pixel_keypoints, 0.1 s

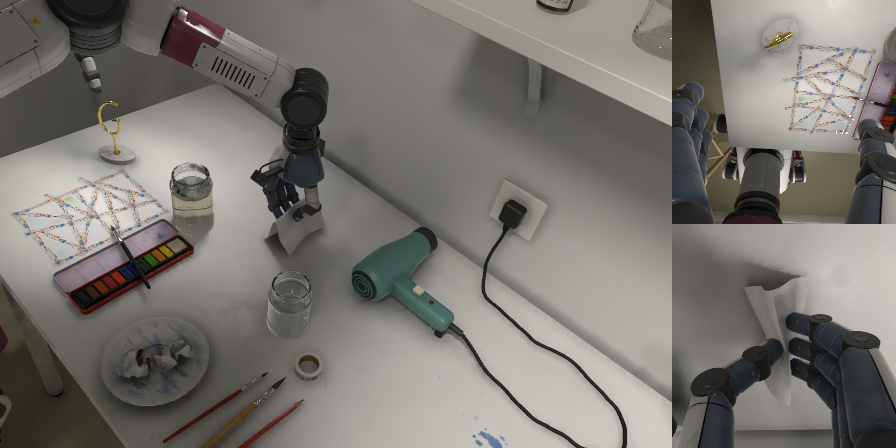R -76 -23 1011, -13 72 68, -75 -52 41, 2, tips 0 -9 143, 23 11 146, 0 11 145, -23 9 145. L -449 -271 950, -12 72 68, 71 54 -45, 126, tips 0 76 145, 23 -74 147, 0 -74 147, -23 -74 147. Camera 1481, 13 -72 -68

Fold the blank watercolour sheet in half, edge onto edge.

R462398498460481499454474497t500524485i500485493m500485494r500486493 L221156500
